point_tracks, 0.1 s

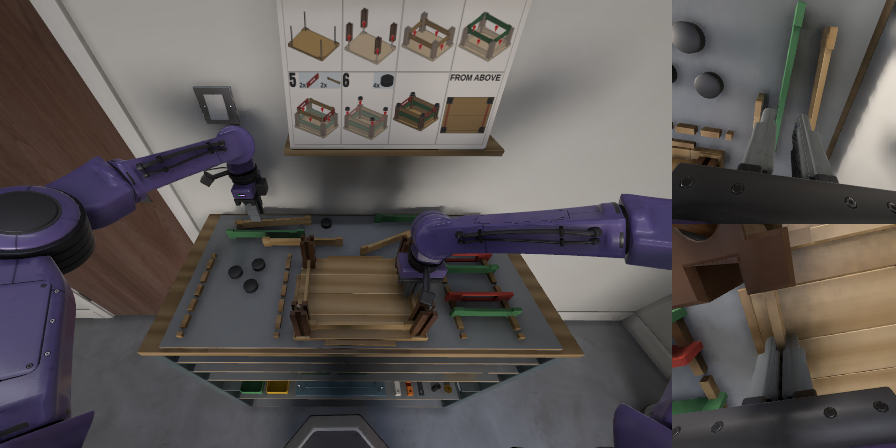R 183 162 600, 0 69 73, -100 0 1, 7. L -223 -29 688, 0 69 73, 1 -73 69, 20. Base. Camera 590, 0 -69 -72
0: (421.5, 260.8, 0.513)
1: (414.6, 288.7, 0.600)
2: (403.7, 288.7, 0.601)
10: (244.6, 178.0, 0.601)
11: (257.8, 208.0, 0.702)
12: (254.6, 217.9, 0.675)
base: (0.000, 0.000, 0.000)

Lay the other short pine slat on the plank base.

0: (421.3, 261.1, 0.514)
1: (417.9, 288.9, 0.601)
2: (400.2, 288.8, 0.602)
10: (244.8, 178.0, 0.601)
11: (257.9, 207.9, 0.702)
12: (254.7, 217.8, 0.675)
